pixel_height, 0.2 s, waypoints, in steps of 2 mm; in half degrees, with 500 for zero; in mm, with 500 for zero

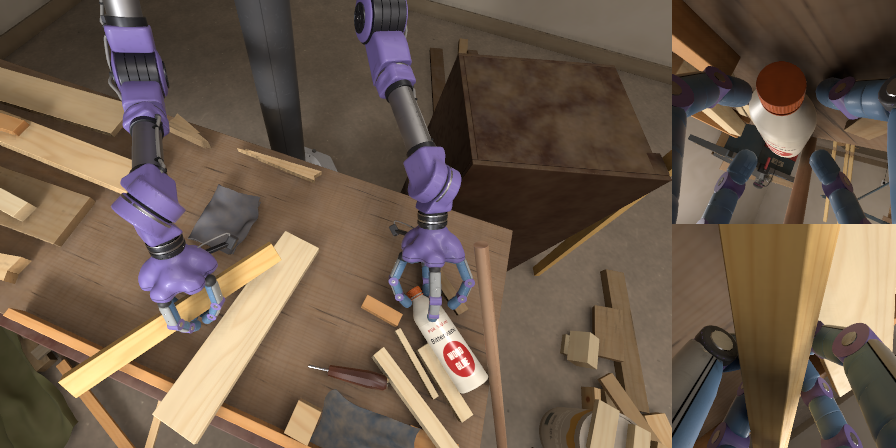R -271 691 107, 8 86 -51, -16 -49 -86, 12, tips 0 -13 178, 16 0 178, 0 18 178, -16 -1 179. L 231 708 145, 8 68 -73, 18 71 68, 79, tips 0 49 179, 48 0 179, 0 -49 179, -48 0 179. Camera 1500, 3 90 43, 100 -3 0

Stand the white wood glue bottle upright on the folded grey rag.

R198315405500500500501t500497500i500500500m500498500r499501500 L428300396500501501499t500500500i501500500m500499501r499500500
